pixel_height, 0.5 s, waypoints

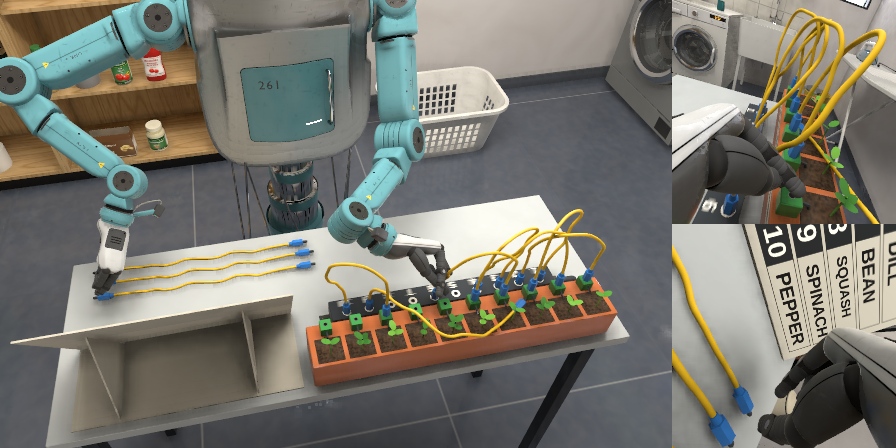R -501 937 726, -55 82 -14, 22 -2 -98, 12, tips 15 28 124, 15 66 125, 6 44 74. L 192 870 649, 43 55 -72, -84 -6 -54, 0, tips 7 -56 120, 20 -33 118, 6 -50 68. Base. Camera 987, -1 72 69, 100 1 0

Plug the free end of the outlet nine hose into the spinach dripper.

R099282051500500500501t500500500i500500500m500500501 L426283133512515489505t506525504i495470508m500504503 B500500500
